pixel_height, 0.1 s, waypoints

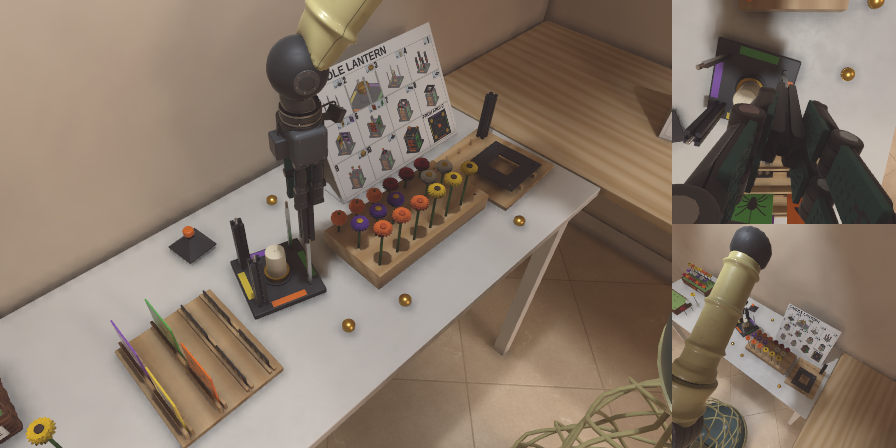R -54 606 648, 0 100 0, 43 0 -90, 21. Base. Camera 878, 0 73 69, 100 0 0

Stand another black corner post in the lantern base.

R304191270500499500479 B500500500
